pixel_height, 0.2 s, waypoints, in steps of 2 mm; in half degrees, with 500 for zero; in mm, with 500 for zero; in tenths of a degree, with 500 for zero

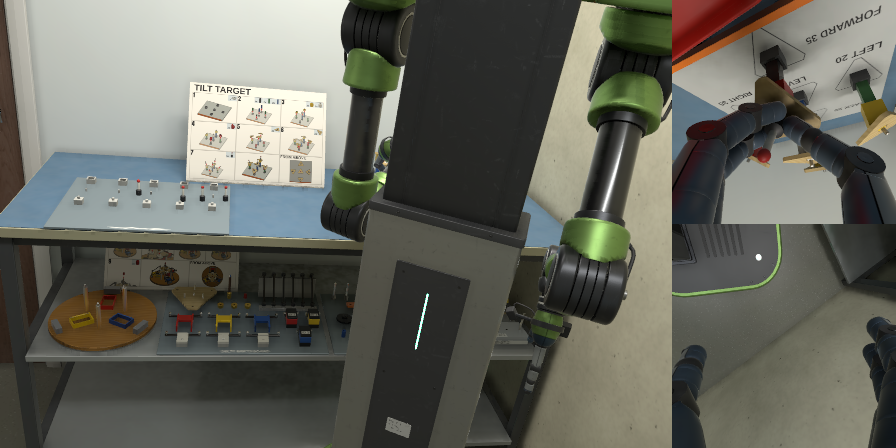R 529 751 1015, 7 98 19, 35 -21 91, 126, tips 0 -75 146, 12 74 147, -12 74 147. L 224 548 1543, 9 81 58, -92 -16 36, 0, tips 0 7 143, 12 -7 145, -12 -14 147. Base. Camera 1509, 5 42 91, 99 -12 0

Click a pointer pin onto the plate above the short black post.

R532361379501500499500i500500500m500500500 L390177479501501499499t500492497i500504498m500510496
